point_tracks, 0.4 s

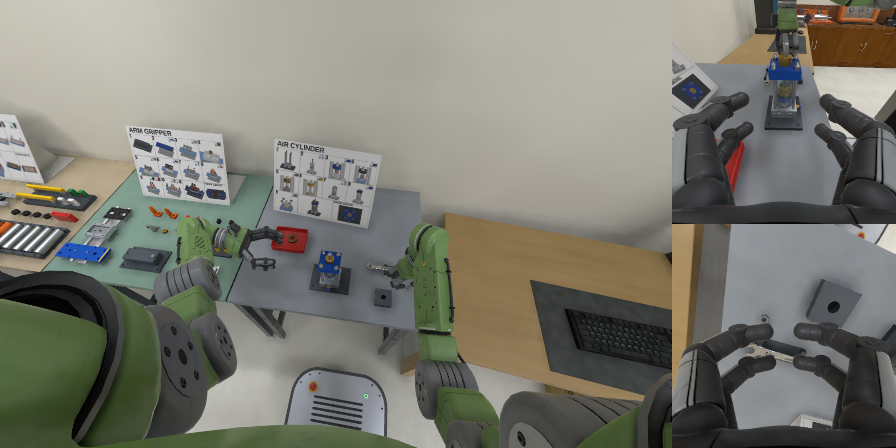R 228 188 808, -1 58 81, -98 16 -12, 18, tips 19 -17 131, 18 17 131, -18 17 130, -18 -17 130. L -193 86 780, 96 26 13, -14 80 -58, 72, tips 18 44 147, 18 -44 147, -18 -43 147, -18 44 146. Base. Camera 843, 0 -59 -81
0: (413.6, 263.8, 0.711)
1: (409.3, 279.0, 0.810)
2: (398.5, 281.1, 0.806)
3: (0.019, -0.017, 0.131)
4: (0.018, 0.017, 0.131)
5: (-0.018, 0.017, 0.130)
6: (-0.018, -0.017, 0.130)
10: (236.5, 240.5, 0.765)
11: (270.1, 263.0, 0.753)
12: (278.4, 237.9, 0.807)
13: (0.018, 0.044, 0.147)
14: (0.018, -0.044, 0.147)
15: (-0.018, -0.043, 0.147)
16: (-0.018, 0.044, 0.146)
base: (0.000, 0.000, 0.000)

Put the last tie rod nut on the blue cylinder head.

0: (418.5, 269.9, 0.725)
1: (414.1, 285.7, 0.822)
2: (402.8, 284.8, 0.823)
3: (0.019, -0.016, 0.131)
5: (-0.018, 0.016, 0.130)
10: (236.5, 240.5, 0.765)
11: (270.1, 263.0, 0.754)
12: (278.4, 238.0, 0.807)
15: (-0.018, -0.044, 0.147)
16: (-0.018, 0.044, 0.147)
